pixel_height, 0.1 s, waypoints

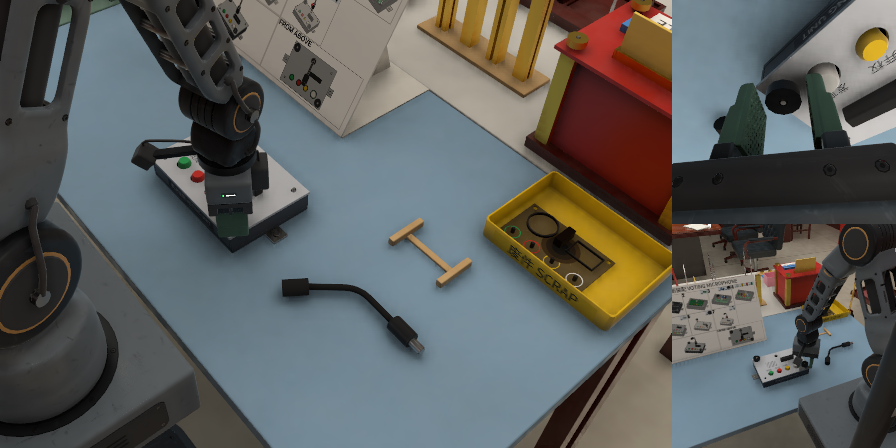R -102 730 652, 0 100 0, -12 0 99, 36. Base. Camera 787, 3 75 66, 100 -4 0

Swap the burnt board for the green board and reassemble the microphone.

R232213058500501500464 B500500500
